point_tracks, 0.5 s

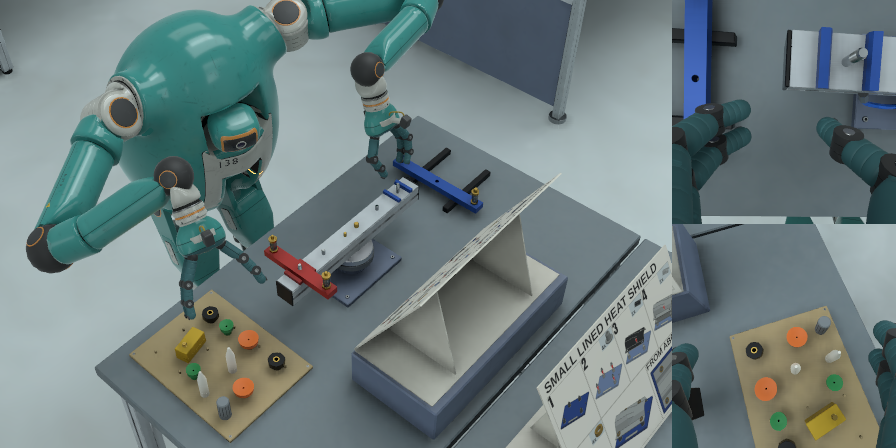R -206 128 1717, 37 91 17, -85 41 -34, 126, tips 0 -75 146, 12 74 147, -12 74 147. L 128 -134 2093, 26 83 49, -68 52 -52, 49, tips 0 34 146, 12 -33 147, -12 -33 147. Base. Camera 1560, -3 -69 -73
0: (197.9, 233.0, 1.696)
1: (258.1, 275.4, 1.742)
2: (187.8, 309.6, 1.692)
3: (0.000, -0.075, 0.146)
4: (0.012, 0.074, 0.147)
5: (-0.012, 0.074, 0.147)
10: (379.2, 116.0, 2.034)
11: (381.9, 170.9, 2.075)
12: (401.7, 155.9, 2.111)
13: (0.000, 0.034, 0.146)
14: (0.012, -0.033, 0.147)
15: (-0.012, -0.033, 0.147)
base: (0.000, 0.000, 0.000)

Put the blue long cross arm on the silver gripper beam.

0: (198.1, 233.2, 1.696)
1: (258.3, 275.7, 1.742)
2: (187.9, 309.8, 1.692)
10: (418.3, 110.9, 2.084)
11: (408.6, 159.2, 2.152)
12: (427.3, 143.8, 2.186)
